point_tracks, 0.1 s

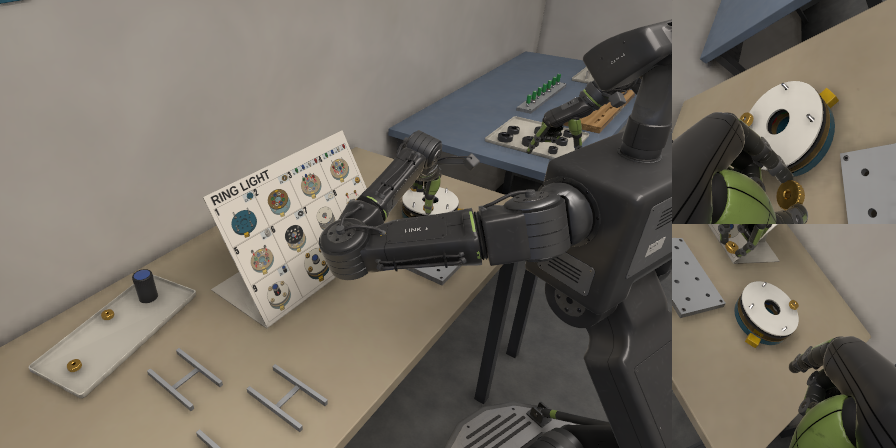R 549 -183 1291, 1 84 54, -98 -11 18, 72, tips 15 -12 123, 15 105 124, 7 44 75, -10 40 67, -21 39 59. L 229 -46 1256, 2 84 55, -27 53 -80, 10, tips 16 -28 124, 15 -63 126, 7 -44 65, -10 -42 57, -21 -41 52. Base. Camera 1614, -2 -83 -55
0: (563.7, 104.5, 1.226)
1: (571.9, 151.9, 1.283)
2: (533.6, 149.0, 1.300)
3: (0.015, -0.012, 0.123)
4: (0.015, 0.105, 0.124)
5: (0.007, 0.044, 0.075)
6: (-0.010, 0.040, 0.067)
7: (-0.021, 0.039, 0.059)
10: (432.3, 160.0, 1.190)
11: (427.6, 207.3, 1.244)
12: (429.1, 201.1, 1.268)
13: (0.016, -0.028, 0.124)
14: (0.015, -0.063, 0.126)
15: (0.007, -0.044, 0.065)
16: (-0.010, -0.042, 0.057)
17: (-0.021, -0.041, 0.052)
base: (0.000, 0.000, 0.000)

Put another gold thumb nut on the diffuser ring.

0: (563.7, 104.5, 1.226)
1: (572.0, 151.9, 1.283)
2: (533.6, 148.9, 1.300)
3: (0.016, -0.012, 0.123)
4: (0.015, 0.106, 0.124)
10: (440.8, 153.8, 1.215)
11: (436.0, 199.4, 1.274)
12: (436.5, 195.3, 1.290)
13: (0.016, -0.035, 0.122)
14: (0.016, -0.055, 0.123)
